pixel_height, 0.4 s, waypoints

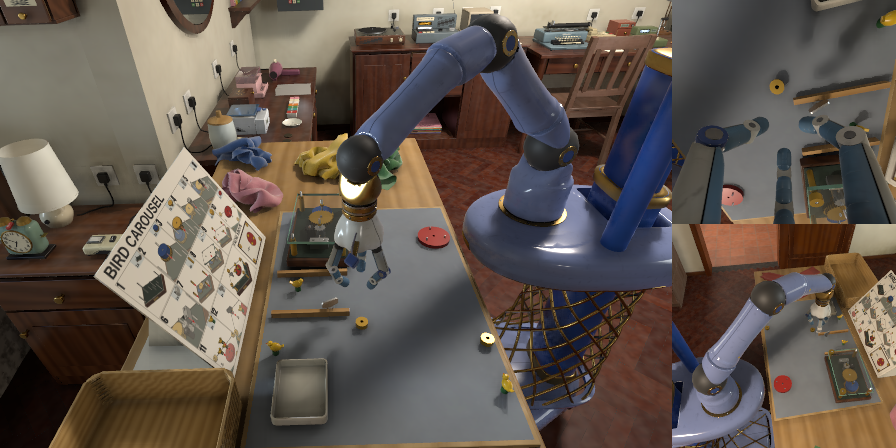R 30 542 580, 0 100 0, -76 0 65, 40, tips 0 -28 146, 24 14 147, -24 14 147. Base. Camera 648, -2 58 81, 100 3 0

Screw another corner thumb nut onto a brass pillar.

R361302074499464501502t500499500i501500500m500500500 B500500500
